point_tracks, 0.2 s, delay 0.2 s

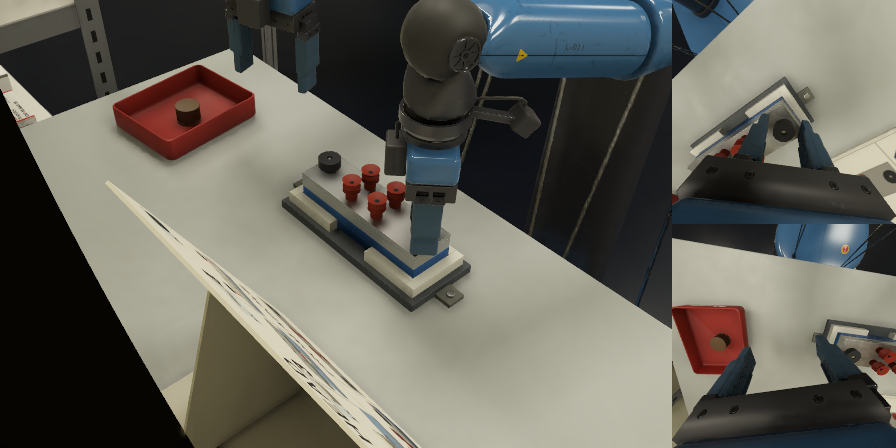R -77 -194 933, -1 74 67, 86 34 -38, 85. L 95 4 798, 0 75 66, -8 65 -75, 42. Base. Camera 608, 1 -74 -67
0: (268.5, -23.6, 0.852)
1: (239.8, 57.7, 0.952)
2: (309.1, 80.0, 0.913)
10: (432.6, 133.4, 0.719)
11: (423.2, 246.0, 0.775)
12: (422.9, 208.0, 0.821)
base: (0.000, 0.000, 0.000)

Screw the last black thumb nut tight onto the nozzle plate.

10: (431.6, 134.2, 0.719)
11: (437.2, 244.7, 0.777)
12: (409.4, 209.7, 0.820)
